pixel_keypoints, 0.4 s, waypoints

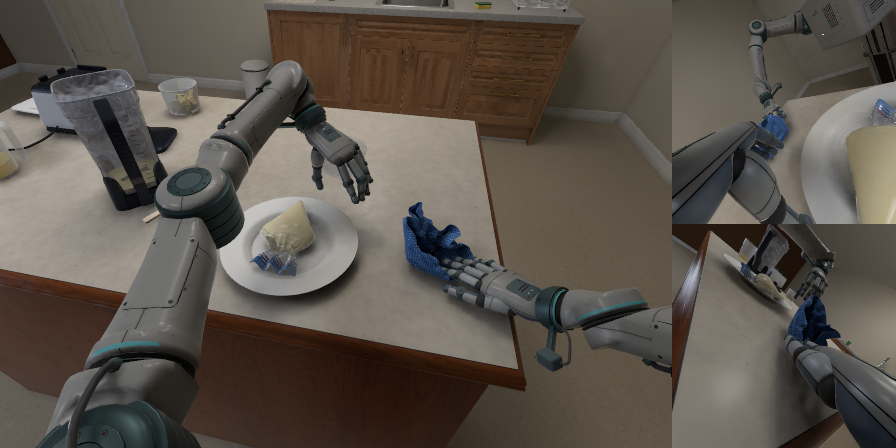R 254 162 633, -16 57 80, -56 -72 41, 26, tips 55 104 74, 27 140 92, 5 151 96, -18 142 93, -40 120 81. L 4 -68 709, 13 80 58, -73 -32 60, 89, tips 15 5 122, 21 -99 120, 4 -100 123, -13 -100 119, -28 -98 100. Camera 1419, 0 -74 -68

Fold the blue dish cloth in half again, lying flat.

R674588500645645502629617498t500500500i500500500m500499500r500499500l500501499 L492366500489443482513456518t559411464i506462475m501458481r496468482l492486490
